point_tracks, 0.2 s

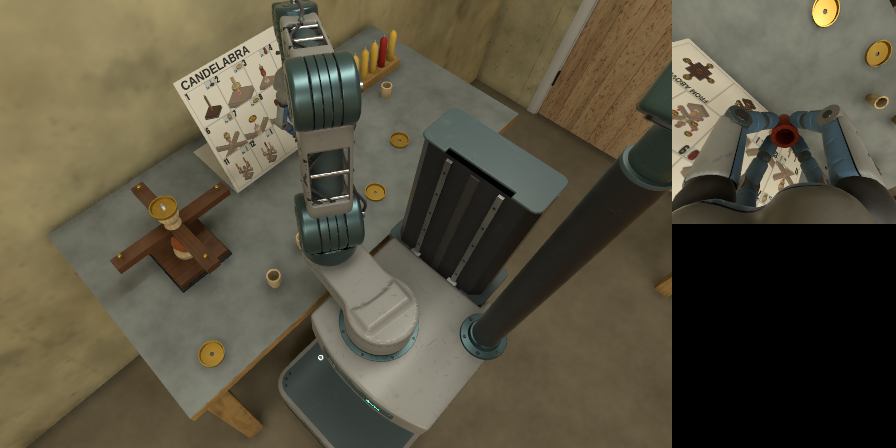R -80 -235 1032, -1 51 86, -69 62 -38, 28, tips 0 -23 158, 24 0 158, 0 25 158, -23 0 157. Base. Camera 938, 1 -52 -86
0: (297.2, 81.3, 0.929)
1: (307.8, 116.2, 1.041)
2: (292.9, 127.4, 1.023)
3: (0.000, -0.023, 0.158)
4: (0.024, 0.000, 0.158)
5: (0.000, 0.025, 0.158)
6: (-0.023, 0.000, 0.157)
base: (0.000, 0.000, 0.000)

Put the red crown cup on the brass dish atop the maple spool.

0: (271.8, 88.3, 0.892)
1: (281.3, 124.8, 1.003)
2: (274.0, 135.0, 0.987)
3: (0.000, -0.002, 0.147)
4: (-0.005, 0.000, 0.141)
5: (0.000, -0.008, 0.139)
6: (0.004, 0.000, 0.142)
